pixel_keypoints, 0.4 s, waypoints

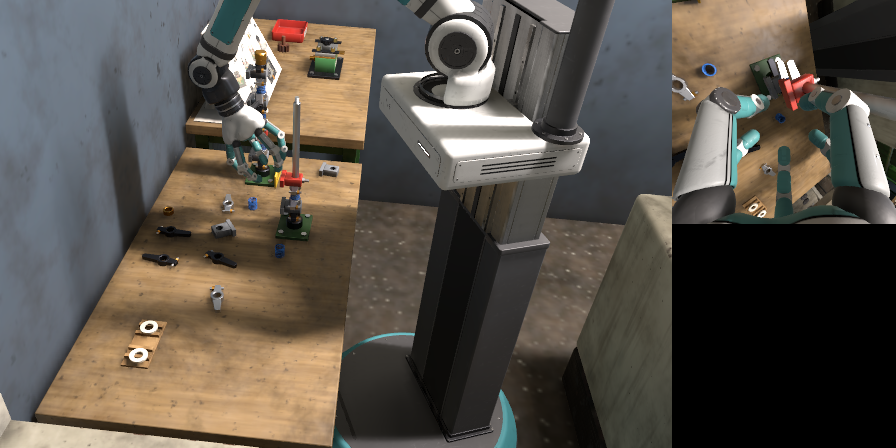R -161 -132 1425, 42 77 49, 21 45 -87, 67, tips 0 -41 146, 40 -13 146, 25 34 146, -25 34 147, -40 -13 146. Base. Camera 937, 6 -80 -60

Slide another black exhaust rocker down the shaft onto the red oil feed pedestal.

R373380472383440473390461489t500510498i487504497m492488497r508488496l513504497 B500500500
